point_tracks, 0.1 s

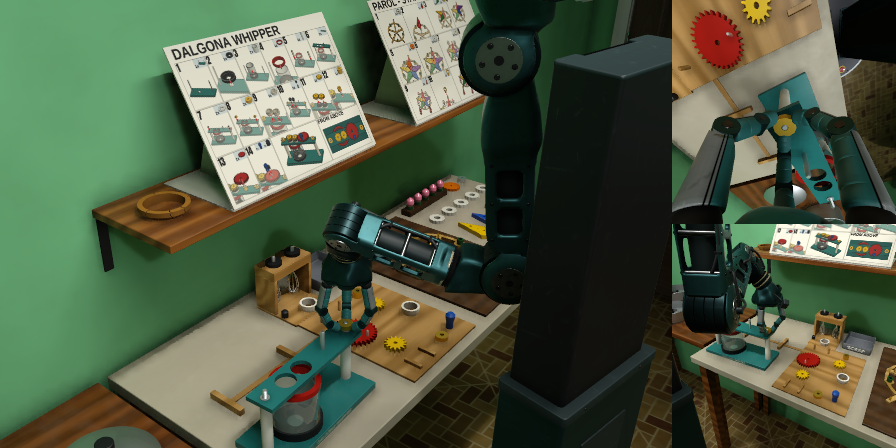R 19 179 1313, 0 89 45, -2 45 -89, 21, tips 0 -17 152, 17 10 152, -18 10 152. Base. Camera 1698, 0 -89 -45
0: (345.9, 263.9, 1.259)
1: (345.4, 313.9, 1.332)
2: (345.2, 326.8, 1.295)
3: (0.000, -0.017, 0.152)
4: (0.017, 0.010, 0.152)
5: (-0.018, 0.010, 0.152)
base: (0.000, 0.000, 0.000)

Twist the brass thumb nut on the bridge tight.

0: (346.4, 263.7, 1.260)
1: (347.1, 315.9, 1.326)
2: (344.5, 324.1, 1.302)
3: (0.000, -0.011, 0.149)
4: (0.007, 0.005, 0.147)
5: (-0.006, 0.003, 0.147)
